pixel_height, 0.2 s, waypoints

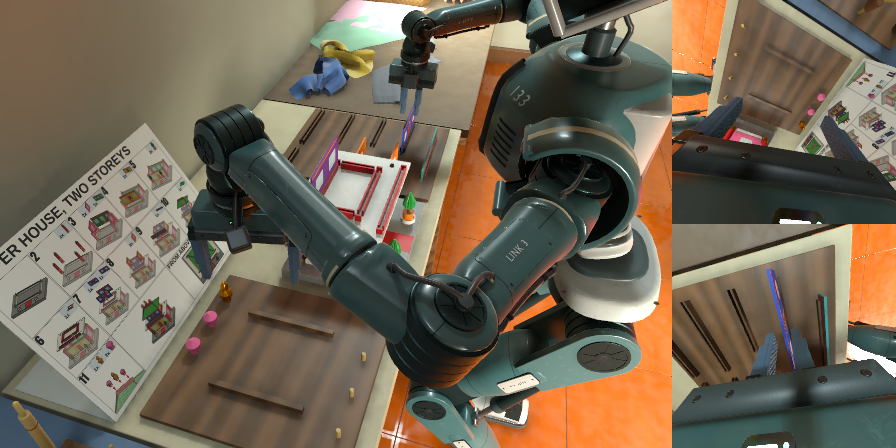R 186 656 1203, 0 100 0, 95 0 -30, 21. L -117 515 498, 0 100 0, -100 0 9, 110. Base. Camera 749, 0 65 76, 100 0 0

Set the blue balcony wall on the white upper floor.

R409114074500500500497
